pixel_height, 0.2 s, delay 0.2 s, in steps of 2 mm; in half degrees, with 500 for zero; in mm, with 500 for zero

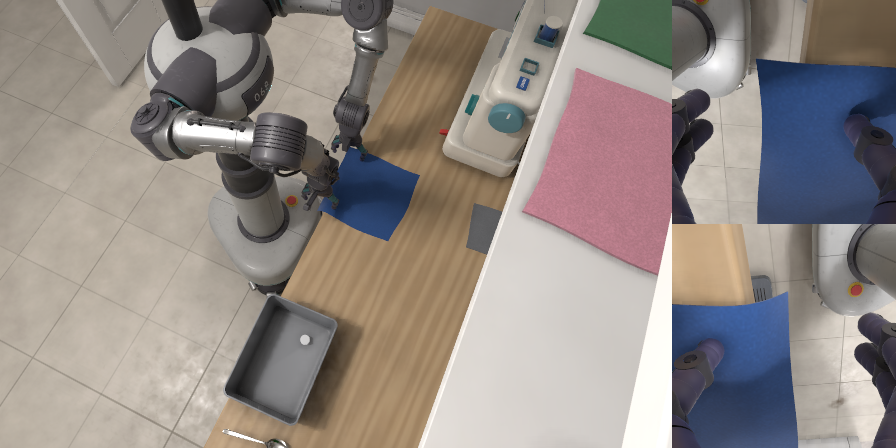R -31 1051 484, -2 100 1, -91 -2 42, 60, tips 0 -34 97, 8 38 97, -8 38 97. L 40 1051 617, -1 100 1, 91 1 -41, 60, tips 0 34 97, 8 -38 97, -8 -38 97. Camera 1845, 0 93 37, 100 0 0

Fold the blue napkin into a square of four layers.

R320200399493500487504t500496499i500500500m500500500 L349152398495500488504t500504499i500500500m500500500
